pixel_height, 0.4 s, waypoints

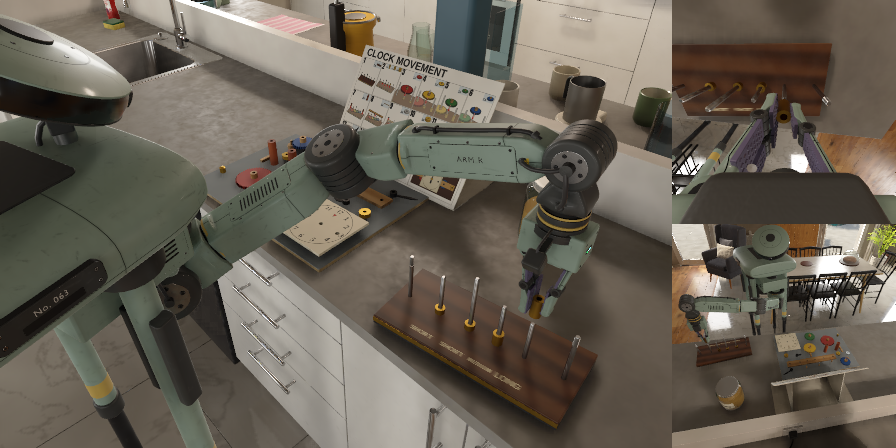R 276 566 547, 0 100 1, 75 1 -66, 15. Base. Camera 719, -3 60 80, 100 5 0

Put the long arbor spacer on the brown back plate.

R537304142500500500493 B500500500
